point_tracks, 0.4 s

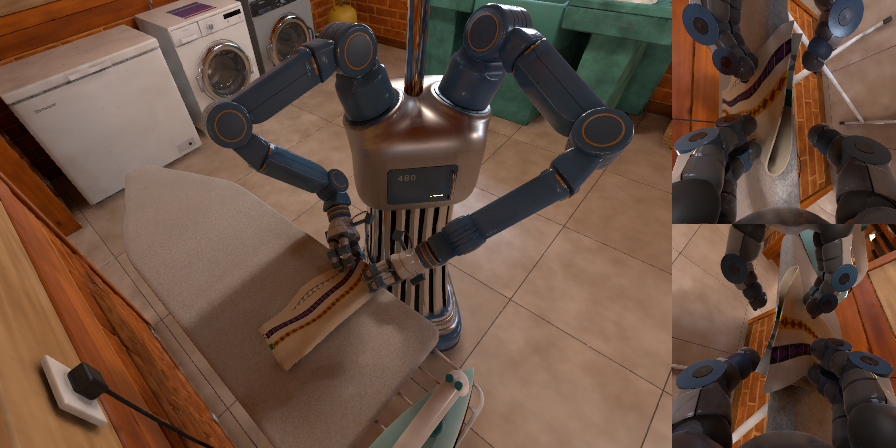R 38 96 884, 23 91 -34, -51 -18 -84, 46, tips 0 -34 116, 15 34 118, -14 35 118. L 101 135 838, -78 51 36, 51 18 84, 46, tips 0 34 116, 15 -34 118, -15 -34 118. Camera 1586, -10 -68 -73
0: (338.9, 217.7, 0.924)
1: (356.4, 262.9, 0.911)
2: (343.8, 260.5, 0.856)
3: (0.000, -0.034, 0.116)
4: (0.015, 0.034, 0.118)
5: (-0.014, 0.035, 0.118)
10: (422.5, 256.1, 0.794)
11: (383.7, 281.2, 0.865)
12: (372.2, 279.9, 0.810)
13: (0.000, 0.034, 0.116)
14: (0.015, -0.034, 0.118)
15: (-0.015, -0.034, 0.118)

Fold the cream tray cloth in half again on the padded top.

0: (337.1, 217.0, 0.917)
1: (353.2, 262.3, 0.898)
2: (343.3, 260.3, 0.855)
3: (0.000, -0.027, 0.116)
4: (0.015, 0.026, 0.118)
5: (-0.015, 0.027, 0.118)
10: (421.7, 255.7, 0.787)
11: (381.2, 281.0, 0.851)
12: (372.3, 279.9, 0.808)
13: (0.000, 0.027, 0.115)
14: (0.015, -0.026, 0.117)
15: (-0.015, -0.027, 0.117)
